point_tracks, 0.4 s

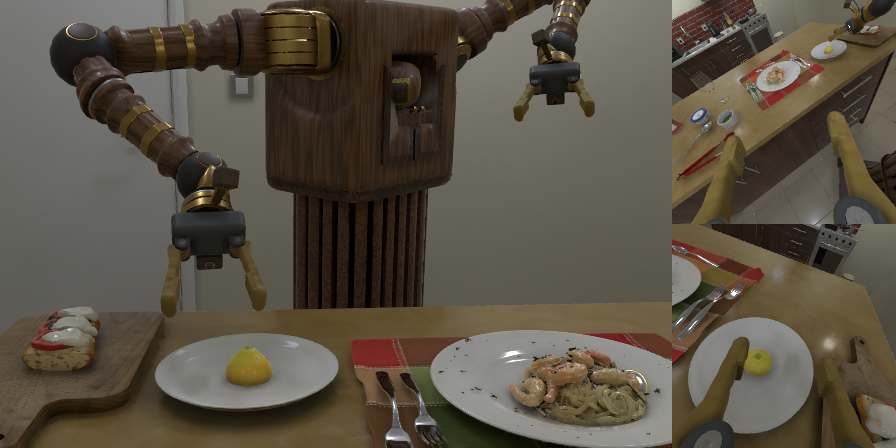R -136 82 790, 19 68 -71, -98 5 -21, 82. L 374 -197 1217, -25 65 -72, -94 2 34, 100. Camera 339, 0 -98 -21
0: (206.9, 223.8, 0.875)
1: (259.1, 293.7, 0.801)
2: (166.2, 299.9, 0.779)
10: (554.1, 73.4, 1.303)
11: (516.6, 110.8, 1.237)
12: (589.5, 105.9, 1.196)

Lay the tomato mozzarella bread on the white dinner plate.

0: (127.2, 197.9, 0.897)
1: (176.5, 267.1, 0.829)
2: (73.0, 273.0, 0.804)
10: (554.0, 73.4, 1.303)
11: (516.6, 110.8, 1.237)
12: (589.5, 105.7, 1.197)
